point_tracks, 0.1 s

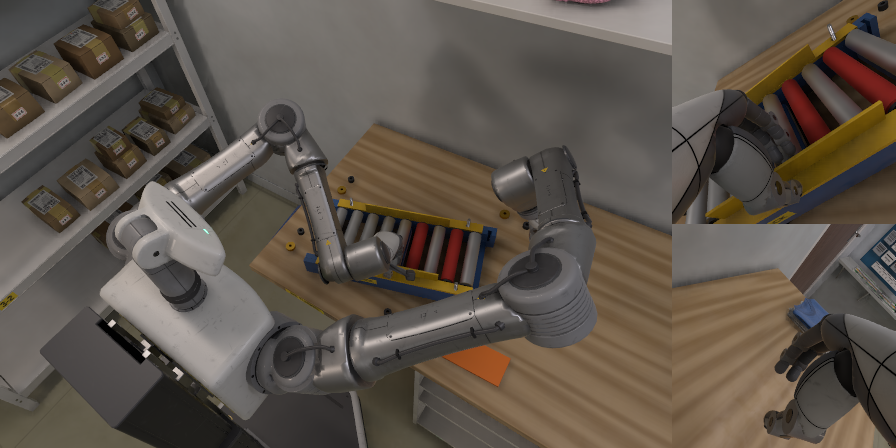R 475 46 1034, 12 58 81, 95 18 -27, 43, tips 14 21 134, 25 81 135, 7 80 135, -11 44 71. L 139 105 1163, 12 58 80, -31 79 -53, 28, tips 15 -28 134, 26 -72 135, 6 -72 135, -11 -43 71. Base. Camera 1103, -12 -58 -80
0: (564.2, 211.2, 0.938)
1: (534.3, 241.1, 1.043)
2: (564.7, 246.4, 1.026)
3: (0.014, 0.021, 0.134)
4: (0.025, 0.081, 0.135)
5: (0.007, 0.080, 0.135)
6: (-0.011, 0.044, 0.071)
10: (389.6, 238.4, 1.067)
11: (388.5, 273.3, 1.151)
12: (393.1, 257.2, 1.176)
13: (0.015, -0.028, 0.134)
14: (0.026, -0.072, 0.135)
15: (0.006, -0.072, 0.135)
16: (-0.011, -0.043, 0.071)
base: (0.000, 0.000, 0.000)

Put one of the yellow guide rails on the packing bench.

0: (564.2, 211.2, 0.938)
1: (534.3, 241.1, 1.043)
2: (564.7, 246.5, 1.026)
10: (389.6, 238.4, 1.067)
11: (388.8, 272.2, 1.152)
12: (392.9, 258.1, 1.174)
13: (0.016, -0.030, 0.134)
14: (0.026, -0.068, 0.135)
15: (0.006, -0.068, 0.135)
16: (-0.011, -0.044, 0.071)
